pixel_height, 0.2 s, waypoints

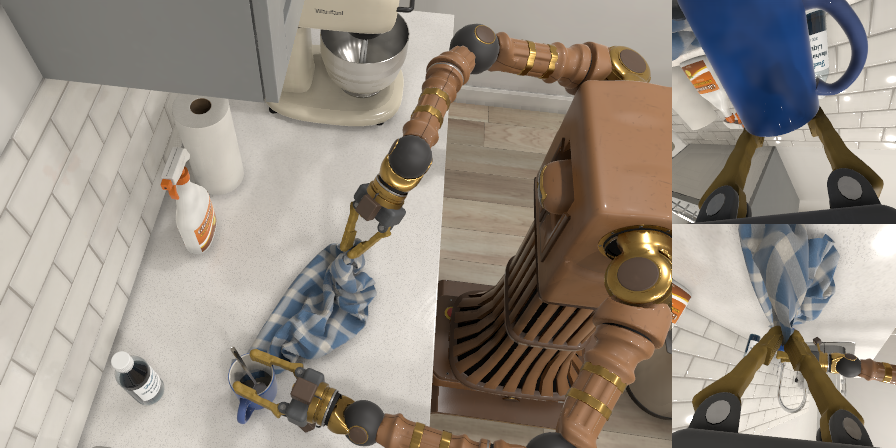R 33 970 528, -46 79 -41, 67 0 -75, 3. L -141 1010 306, -92 1 40, -40 -1 -92, 44. Camera 1118, 0 86 51, 100 0 0

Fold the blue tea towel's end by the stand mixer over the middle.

R349264125501497499502 L250373099500500498502
